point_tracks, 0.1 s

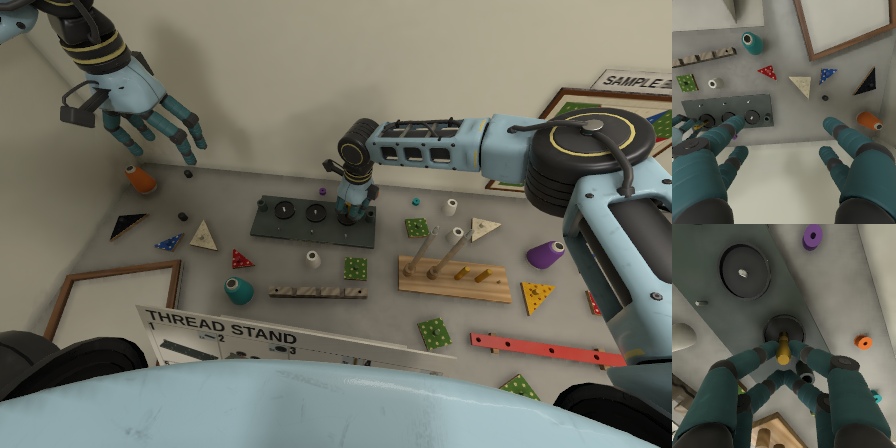R 46 -35 670, 0 51 86, 60 -69 41, 6, tips 18 -12 130, 19 11 130, -19 4 131, -19 -5 130. L -281 -131 437, 0 51 86, -98 -18 11, 80, tips 18 48 131, 19 -48 131, -19 -49 131, -19 48 131. Base. Head 5 59. Camera 621, 0 -51 -86
0: (356.1, 178.3, 0.567)
1: (349.8, 212.6, 0.665)
2: (355.7, 205.8, 0.676)
3: (0.018, -0.012, 0.130)
4: (0.019, 0.011, 0.130)
5: (-0.019, 0.004, 0.131)
6: (-0.019, -0.005, 0.130)
10: (114.3, 71.9, 0.334)
11: (139.8, 140.0, 0.443)
12: (194.2, 148.7, 0.432)
13: (0.018, 0.048, 0.131)
14: (0.019, -0.048, 0.131)
15: (-0.019, -0.049, 0.131)
16: (-0.019, 0.048, 0.131)
base: (0.000, 0.000, 0.000)
head: (0.085, 1.028)

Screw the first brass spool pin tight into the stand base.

0: (355.5, 179.8, 0.564)
1: (349.4, 212.7, 0.664)
2: (355.2, 208.5, 0.671)
3: (0.019, 0.011, 0.118)
4: (0.020, -0.025, 0.105)
5: (-0.019, -0.032, 0.102)
6: (-0.019, 0.031, 0.102)
10: (114.3, 71.8, 0.334)
11: (139.6, 139.9, 0.442)
12: (194.4, 148.8, 0.431)
15: (-0.019, -0.048, 0.131)
